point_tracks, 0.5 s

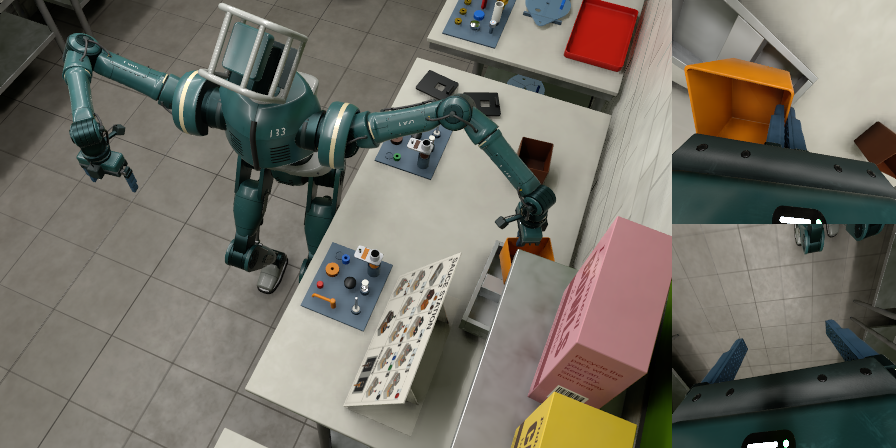R -601 -114 1687, 2 51 86, 96 24 -16, 110. L 510 47 1724, 2 51 86, 0 -86 51, 3. Base. Camera 1679, -2 -51 -86
0: (98.0, 154.1, 1.584)
1: (91.8, 175.5, 1.698)
2: (134.8, 186.6, 1.677)
10: (529.9, 217.6, 1.620)
11: (518.7, 236.5, 1.729)
12: (519.9, 243.6, 1.718)
base: (0.000, 0.000, 0.000)

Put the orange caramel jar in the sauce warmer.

0: (97.9, 154.0, 1.584)
1: (91.7, 175.4, 1.698)
2: (134.8, 186.5, 1.677)
10: (521.5, 235.5, 1.594)
11: (511.7, 254.2, 1.702)
12: (510.4, 260.4, 1.692)
